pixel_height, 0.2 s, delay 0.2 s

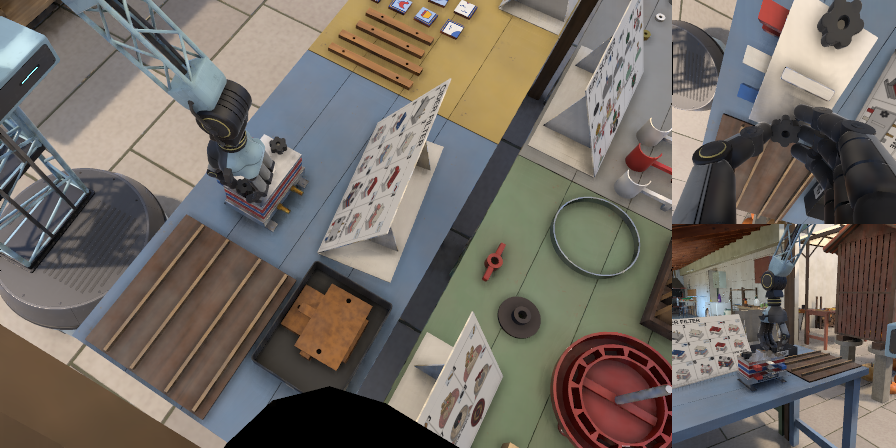R -179 1076 585, 0 100 0, 99 0 -17, 32, tips 0 -27 176, 30 21 177, 0 28 178, -30 21 177. Base. Camera 1222, 3 91 41, 100 -3 0

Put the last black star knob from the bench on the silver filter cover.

R243182145500601500485t500507498i500499500m500491498r500498500 B500500500
